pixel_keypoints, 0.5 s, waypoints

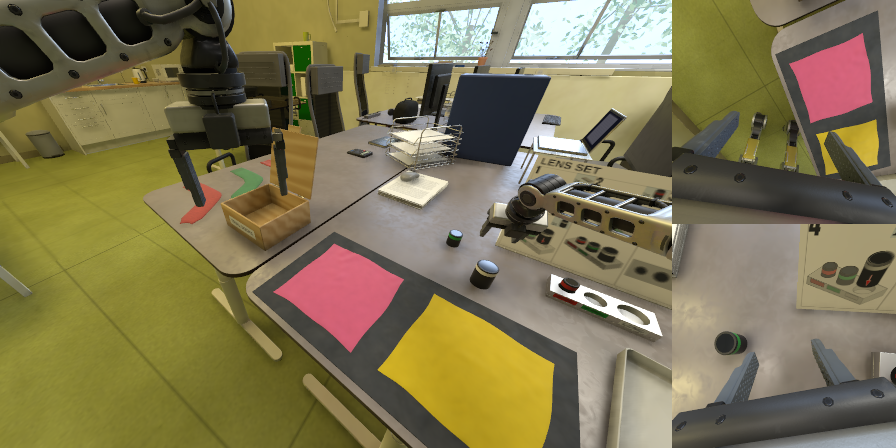R 463 32 653, 19 47 86, 92 21 -32, 69. L -142 -50 349, 0 82 58, 96 -16 23, 110. Base. Camera 498, 0 -82 -58

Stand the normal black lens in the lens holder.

R640461607607492582641500594 L383318500 B500500500
